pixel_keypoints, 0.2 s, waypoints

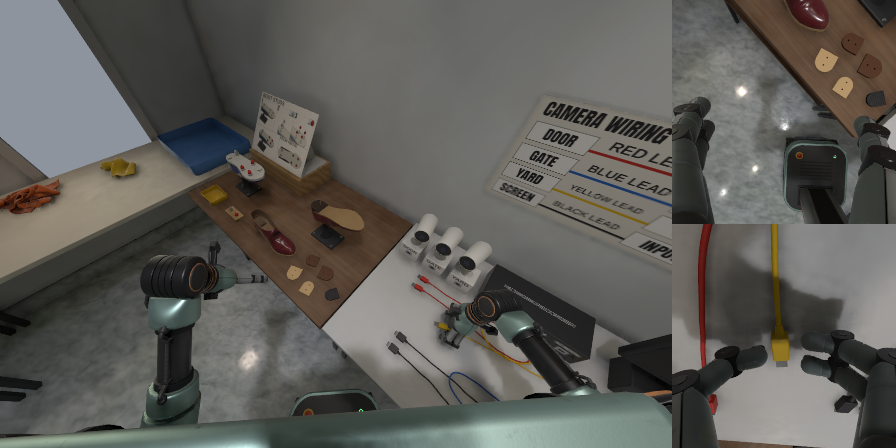R 354 335 728, -17 59 79, -40 69 -60, 27, tips 0 -22 130, 12 21 131, -12 22 131. L -270 152 598, -2 28 96, 100 -4 4, 126, tips 0 75 145, 12 -74 147, -12 -74 147. Base. Camera 786, 0 -66 -76

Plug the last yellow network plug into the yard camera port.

R629640513607642515605667508t500500500i500500500m500500500 L376580500i500500500m500500500 B500500500
